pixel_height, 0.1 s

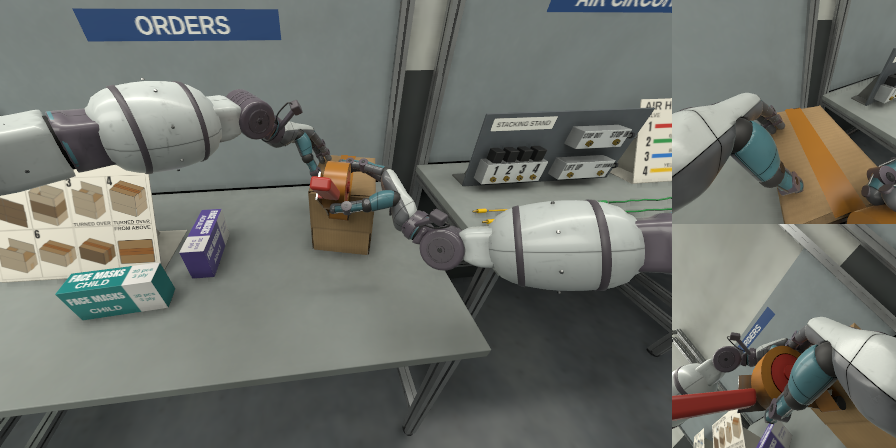R 15 293 518, -98 0 17, 16 -36 92, 102, tips 20 -6 154, 29 116 156, 6 117 155. L -41 330 690, 51 86 0, -11 7 -99, 96, tips 24 -1 154, 30 -117 155, 7 -118 154. Base. Head 0 38. Camera 562, 0 61 79, 100 0 0

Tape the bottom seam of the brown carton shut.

R342184269501500500485t500527503i500486501m501491499 L321167227500500500502t498503499i500500500m499501501 B500500500 E501500
